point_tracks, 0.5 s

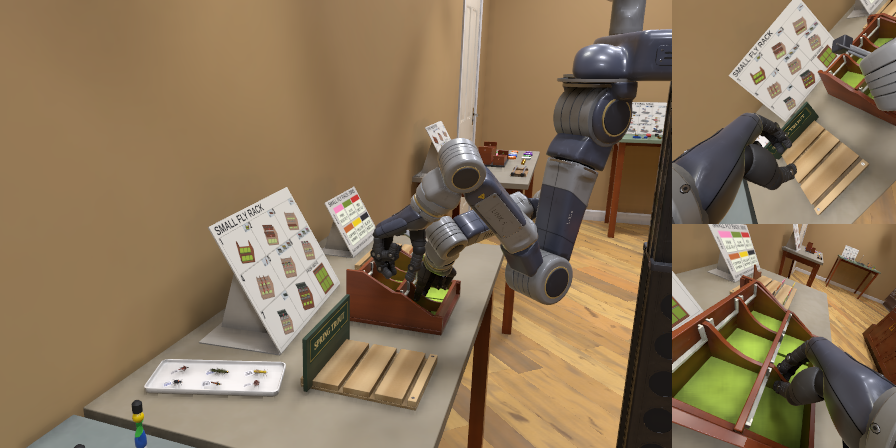R 197 166 1360, -29 86 42, 41 -29 87, 0, tips 16 38 125, 25 53 126, 7 54 125, -10 42 56, -22 41 51. L 115 86 1040, 0 96 26, 81 15 -57, 24, tips 15 -27 124, 23 -66 126, 7 -66 125, -10 -40 66, -22 -39 59. Base. Camera 576, 0 -96 -26
0: (436.9, 250.9, 1.309)
1: (417.0, 295.2, 1.351)
2: (419.5, 291.8, 1.369)
3: (0.016, 0.038, 0.125)
4: (0.025, 0.053, 0.126)
5: (0.007, 0.054, 0.125)
6: (-0.010, 0.042, 0.056)
7: (-0.022, 0.041, 0.051)
10: (400.6, 206.2, 1.008)
11: (409.5, 273.3, 1.027)
12: (388.4, 268.5, 1.052)
13: (0.015, -0.027, 0.124)
14: (0.023, -0.066, 0.126)
15: (0.007, -0.066, 0.125)
16: (-0.010, -0.040, 0.066)
17: (-0.022, -0.039, 0.059)
base: (0.000, 0.000, 0.000)

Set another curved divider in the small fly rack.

0: (436.9, 250.7, 1.309)
1: (416.4, 295.8, 1.347)
2: (420.0, 290.8, 1.373)
3: (0.016, 0.033, 0.125)
4: (0.025, 0.058, 0.126)
5: (0.007, 0.060, 0.125)
6: (-0.010, 0.043, 0.056)
7: (-0.021, 0.041, 0.052)
10: (400.8, 206.1, 1.008)
11: (409.7, 273.3, 1.027)
12: (388.4, 268.3, 1.052)
14: (0.023, -0.067, 0.126)
16: (-0.010, -0.040, 0.065)
